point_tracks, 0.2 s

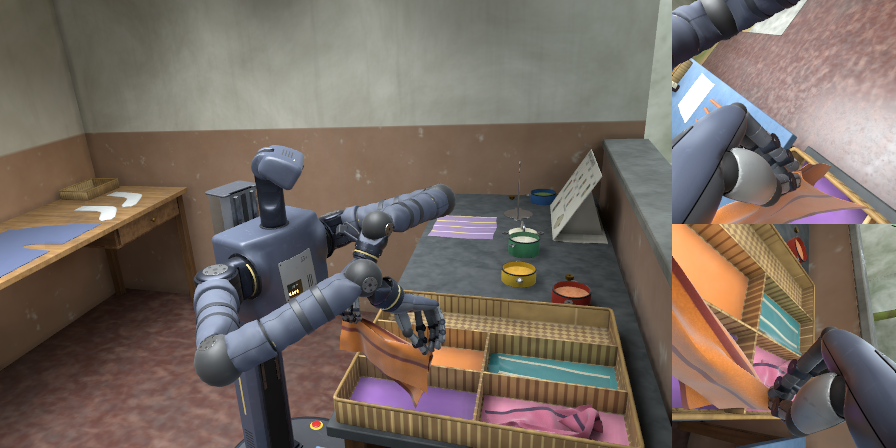R 190 253 1119, 39 92 4, 68 -32 66, 0, tips 15 35 123, 21 42 123, 5 45 125, -12 47 121, -28 49 109. L 26 215 1256, 7 94 33, 70 -28 66, 0, tips 14 -33 125, 21 -47 125, 3 -47 126, -13 -47 122, -27 -49 109. Base. Camera 1630, -8 -94 -34
0: (404.0, 291.8, 1.114)
1: (423.2, 346.8, 1.112)
2: (428.7, 342.3, 1.125)
3: (0.015, 0.035, 0.123)
4: (0.021, 0.042, 0.123)
5: (0.005, 0.045, 0.125)
6: (-0.012, 0.047, 0.121)
7: (-0.028, 0.049, 0.109)
10: (342.7, 267.9, 1.216)
11: (348.8, 313.0, 1.263)
12: (343.0, 316.4, 1.250)
13: (0.014, -0.033, 0.125)
14: (0.021, -0.047, 0.125)
15: (0.003, -0.047, 0.126)
16: (-0.013, -0.047, 0.122)
17: (-0.027, -0.049, 0.109)
base: (0.000, 0.000, 0.000)

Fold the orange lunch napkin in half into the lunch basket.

0: (403.6, 292.0, 1.113)
1: (422.9, 347.1, 1.111)
2: (428.4, 342.5, 1.125)
3: (0.016, 0.043, 0.120)
4: (0.020, 0.039, 0.121)
5: (0.005, 0.043, 0.123)
10: (342.6, 267.9, 1.216)
11: (348.7, 313.0, 1.263)
12: (342.8, 316.4, 1.249)
13: (0.017, -0.052, 0.119)
14: (0.020, -0.040, 0.121)
15: (0.004, -0.042, 0.123)
16: (-0.013, -0.048, 0.122)
17: (-0.028, -0.050, 0.109)
base: (0.000, 0.000, 0.108)
